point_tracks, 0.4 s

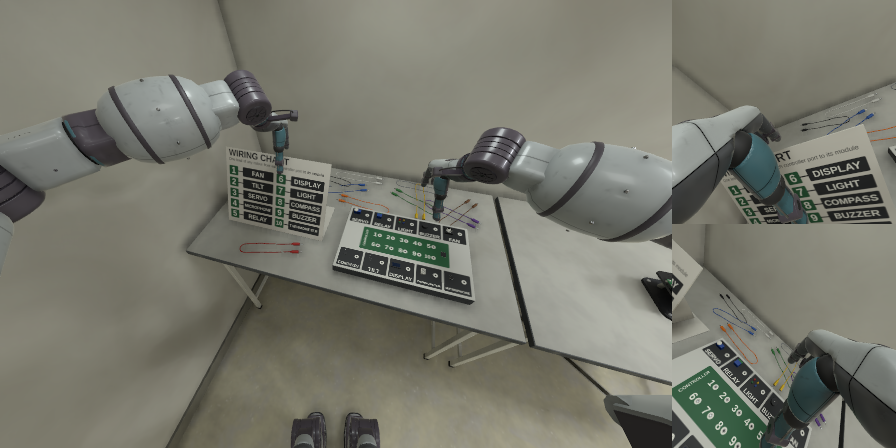R 289 -80 686, 0 64 77, 0 -77 64, 86, tips 21 -14 152, 22 129 153, 9 55 93. L -176 -228 744, 0 63 77, 0 77 -63, 83, tips 22 14 152, 22 -124 154, 8 -54 93. Base. Head 0 51. Camera 739, 0 -63 -77
0: (444.0, 163.9, 0.594)
1: (434.3, 209.4, 0.653)
2: (425.0, 185.4, 0.720)
3: (0.021, -0.014, 0.152)
4: (0.022, 0.129, 0.153)
5: (0.009, 0.055, 0.093)
10: (274.5, 118.5, 0.651)
11: (279.7, 163.8, 0.711)
12: (284.3, 145.8, 0.777)
13: (0.022, 0.014, 0.152)
14: (0.022, -0.124, 0.154)
15: (0.008, -0.054, 0.093)
base: (0.000, 0.000, 0.000)
head: (-0.001, 0.885)

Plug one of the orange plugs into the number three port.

0: (434.9, 161.4, 0.615)
1: (424.3, 204.6, 0.677)
2: (417.5, 183.6, 0.738)
3: (0.021, -0.009, 0.153)
4: (0.021, 0.117, 0.155)
10: (274.6, 118.4, 0.651)
11: (279.9, 163.2, 0.713)
12: (284.2, 146.2, 0.774)
13: (0.022, 0.009, 0.153)
14: (0.021, -0.119, 0.154)
